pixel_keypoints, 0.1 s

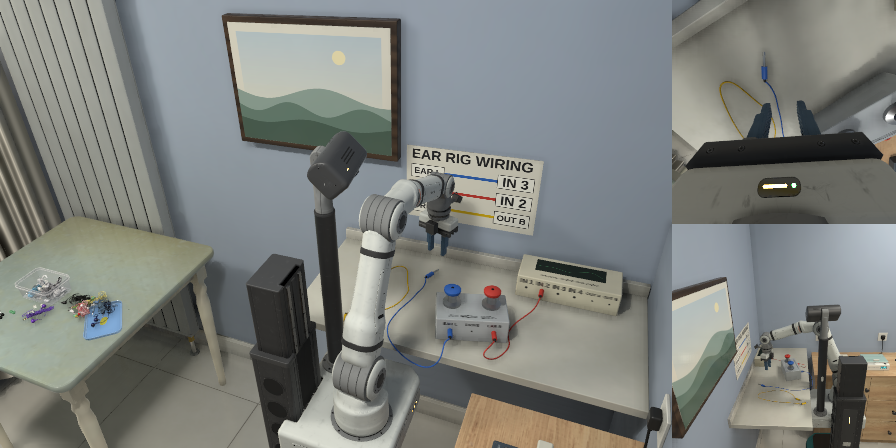R 315 77 1729, 6 85 53, 73 32 -60, 36. Base. Camera 1144, -6 -85 -53

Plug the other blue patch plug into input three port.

R597491524588533526603545521 B500500500
